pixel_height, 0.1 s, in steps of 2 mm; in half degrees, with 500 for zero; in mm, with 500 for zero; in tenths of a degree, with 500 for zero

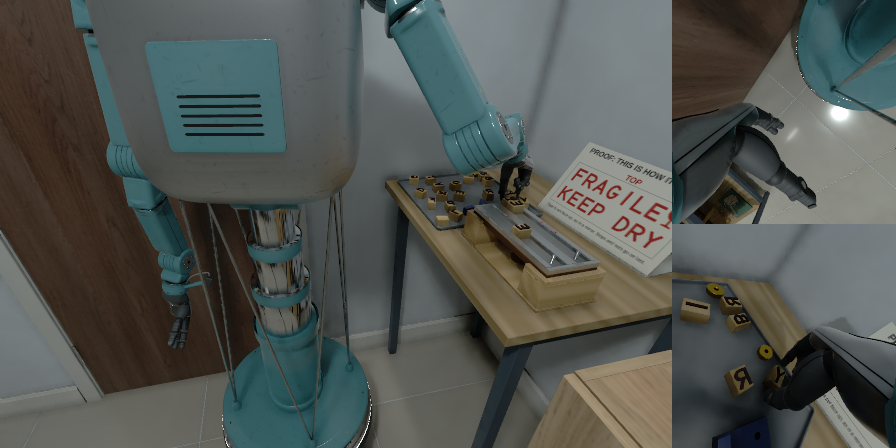R 465 439 853, 0 100 0, 86 0 50, 27, tips 15 18 124, 16 76 126, 6 44 74. L -435 726 611, -4 57 -82, 25 -79 -56, 96, tips 15 12 123, 21 -106 124, 4 -106 125. Base. Camera 1268, -1 52 85, 100 3 0

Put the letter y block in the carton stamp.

R510193414500500500498t500502500i500497500m500500500 Lt500500500
